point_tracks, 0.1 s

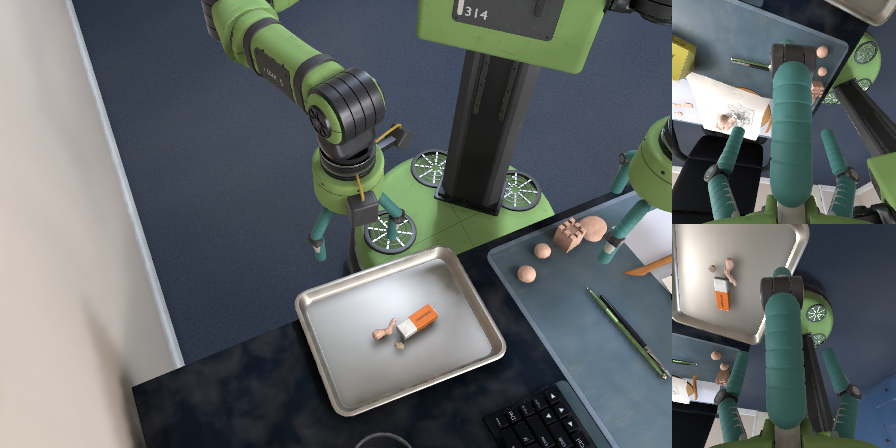R 19 8 825, 3 56 83, -98 -16 15, 99. L 337 8 694, 3 55 83, -93 -29 23, 102. Camera 841, -3 -55 -83
0: (347.3, 172.2, 0.726)
1: (393.0, 236.0, 0.816)
2: (305.7, 221.8, 0.834)
10: (681.6, 162.1, 0.594)
11: (579.6, 214.6, 0.708)
12: (692.7, 246.2, 0.680)

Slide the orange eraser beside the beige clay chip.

0: (323.9, 151.6, 0.731)
1: (371.6, 218.8, 0.821)
2: (285.0, 200.5, 0.841)
10: (681.6, 162.5, 0.594)
11: (579.7, 214.9, 0.708)
12: (692.8, 246.4, 0.680)
